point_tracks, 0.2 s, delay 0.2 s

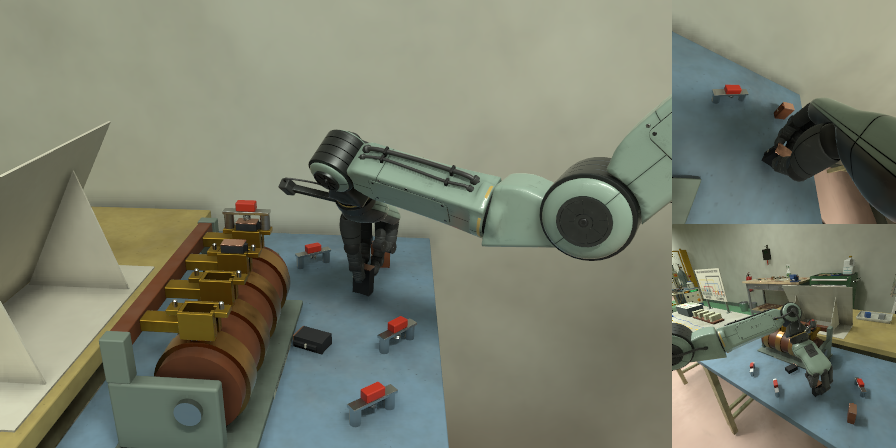R 49 77 1051, 1 92 38, 47 -34 81, 15, tips 19 39 149, 31 73 150, 8 73 150, -14 51 68. Base. Camera 1332, -1 -92 -38
0: (363.4, 202.6, 1.005)
1: (358.5, 271.0, 1.037)
2: (367.2, 263.0, 1.065)
3: (0.019, 0.039, 0.149)
4: (0.031, 0.073, 0.150)
5: (0.008, 0.073, 0.150)
6: (-0.014, 0.051, 0.068)
base: (0.000, 0.000, 0.000)

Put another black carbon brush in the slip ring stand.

0: (363.3, 201.3, 1.003)
1: (360.3, 268.2, 1.041)
2: (365.4, 263.5, 1.057)
3: (0.021, 0.057, 0.144)
4: (0.030, 0.066, 0.148)
5: (0.008, 0.064, 0.147)
